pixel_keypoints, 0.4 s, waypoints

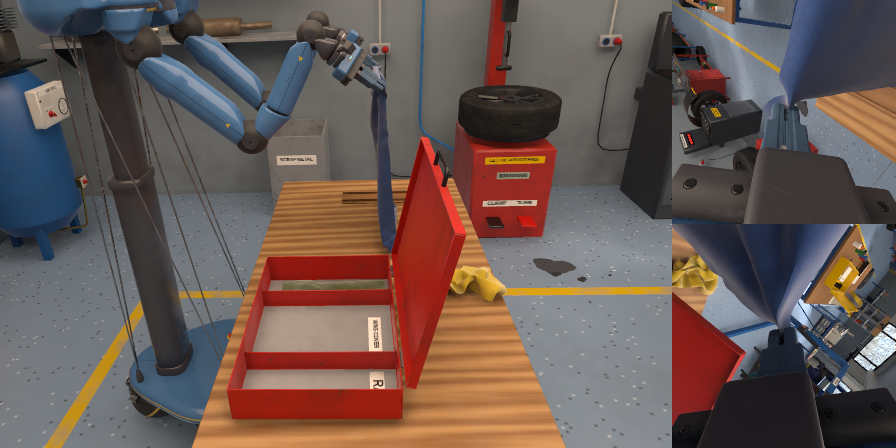R 116 -373 1392, 81 53 24, 46 -84 28, 2. L 123 -524 1695, 81 53 25, -58 72 38, 2. Base. Camera 834, -4 -89 -45

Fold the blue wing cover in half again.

R484279518516326517521314519 L489251514514290515520279513
